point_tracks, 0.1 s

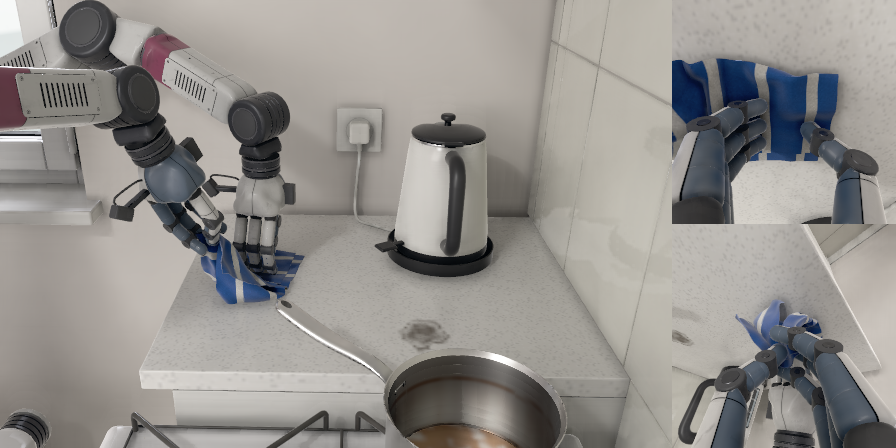R -185 15 921, 34 73 60, -78 -13 61, 0, tips 0 -5 145, 23 -4 145, 0 11 149, -23 -5 145. L -118 53 1057, -1 91 42, 23 -41 89, 35, tips 0 27 145, 23 -26 147, 0 -26 146, -23 -26 146. Camera 1416, 0 -91 -41
0: (165.2, 168.9, 0.849)
1: (211.3, 234.7, 0.915)
2: (202.1, 232.7, 0.927)
3: (0.000, -0.005, 0.145)
4: (0.023, -0.004, 0.145)
5: (0.000, 0.011, 0.149)
6: (-0.023, -0.005, 0.145)
10: (261.0, 187.6, 1.007)
11: (268.8, 247.8, 1.081)
12: (257.9, 262.8, 1.032)
13: (0.000, 0.027, 0.145)
14: (0.023, -0.026, 0.147)
15: (0.000, -0.026, 0.146)
16: (-0.023, -0.026, 0.146)

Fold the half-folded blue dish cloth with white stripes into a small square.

0: (161.5, 175.1, 0.855)
1: (207.2, 239.8, 0.922)
2: (198.6, 237.1, 0.934)
3: (0.000, 0.004, 0.140)
5: (0.000, -0.001, 0.145)
10: (264.5, 189.3, 1.008)
11: (273.7, 249.1, 1.083)
12: (261.2, 264.3, 1.035)
16: (-0.023, -0.025, 0.147)
